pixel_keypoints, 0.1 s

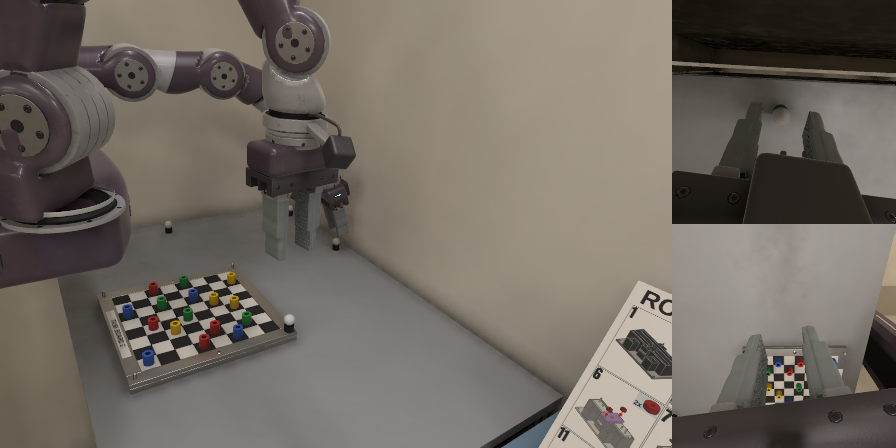R -54 22 562, -7 92 39, -72 22 -66, 34. L 5 6 1198, 20 84 50, 44 37 -82, 40. Base. Camera 533, 7 -92 -39

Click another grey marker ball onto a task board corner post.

R458378500 L490445502506513502496500502 B500500500
